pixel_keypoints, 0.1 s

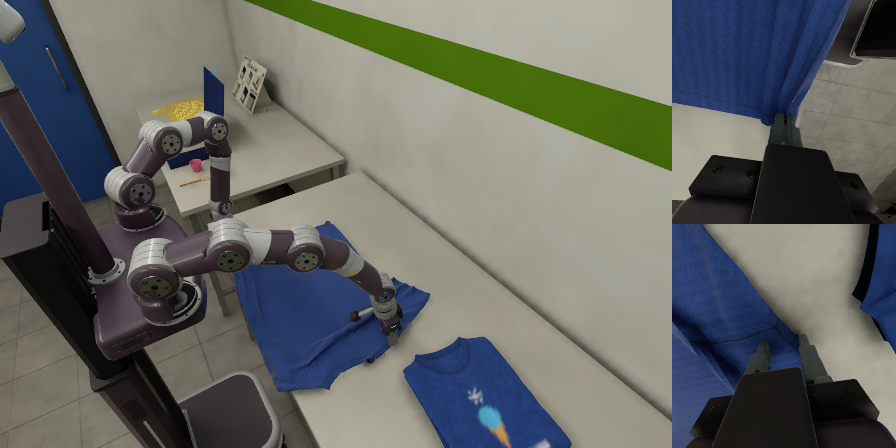R 161 336 1196, 18 75 64, 35 56 -75, 42. L -397 111 1504, 2 80 60, -86 31 -40, 2. Base. Camera 1034, -5 -78 -63

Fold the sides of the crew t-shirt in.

R548629501546651504557678498 L390505500395542502397541499 B500500500
